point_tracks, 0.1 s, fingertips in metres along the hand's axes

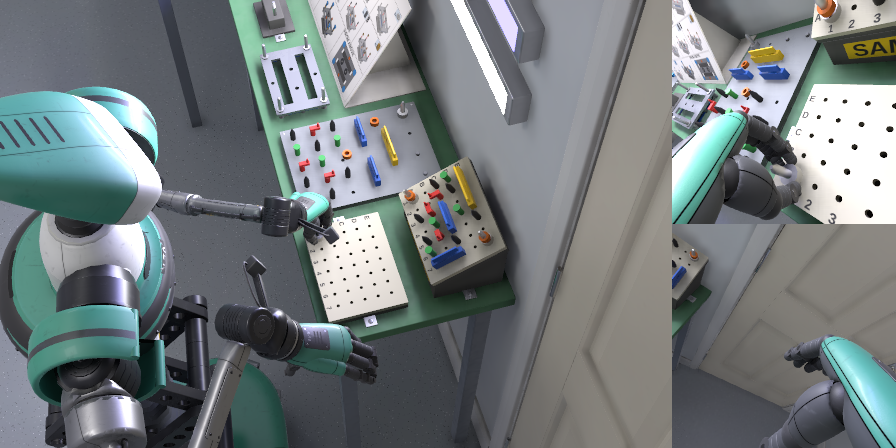R -11 211 1430, 5 54 84, 99 -14 4, 96, tips 15 -12 123, 21 106 124, 4 106 125, -13 107 122, -28 104 102. L -36 18 1928, 6 55 84, -44 77 -47, 16, tips 15 -30 124, 24 -61 125, 7 -62 125, -10 -43 56, -22 -42 51. Base. Camera 1652, -4 -54 -84
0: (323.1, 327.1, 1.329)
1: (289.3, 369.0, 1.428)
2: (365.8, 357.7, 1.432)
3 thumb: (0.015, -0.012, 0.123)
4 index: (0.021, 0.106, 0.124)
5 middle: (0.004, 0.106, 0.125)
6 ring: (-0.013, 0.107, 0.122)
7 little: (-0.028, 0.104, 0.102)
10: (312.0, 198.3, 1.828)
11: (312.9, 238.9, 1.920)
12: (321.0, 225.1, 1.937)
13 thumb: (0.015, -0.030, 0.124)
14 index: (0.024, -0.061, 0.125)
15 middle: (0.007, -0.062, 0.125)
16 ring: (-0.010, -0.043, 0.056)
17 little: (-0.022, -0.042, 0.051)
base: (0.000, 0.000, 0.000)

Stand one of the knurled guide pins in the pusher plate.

0: (323.3, 327.0, 1.329)
1: (289.5, 368.9, 1.428)
2: (366.0, 357.6, 1.432)
10: (312.1, 198.3, 1.828)
11: (314.4, 235.9, 1.923)
12: (319.8, 228.0, 1.933)
13 thumb: (0.018, -0.047, 0.119)
14 index: (0.023, -0.053, 0.123)
15 middle: (0.006, -0.055, 0.122)
16 ring: (-0.010, -0.043, 0.055)
17 little: (-0.021, -0.041, 0.051)
